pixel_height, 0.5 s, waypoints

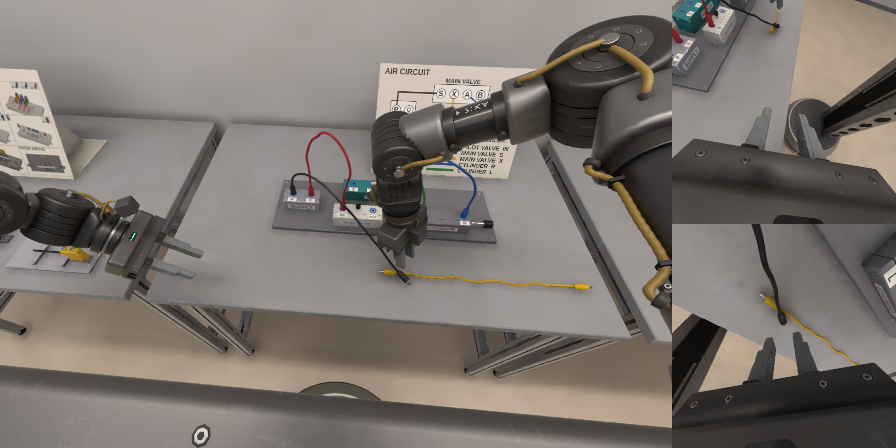R 153 563 312, 22 96 -19, 66 0 75, 25. L -280 501 265, 77 64 -6, -7 0 -100, 34. Base. Head 5 54. Camera 655, 0 81 58, 100 0 0

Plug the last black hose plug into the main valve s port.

R402273023500501500500 B500500500
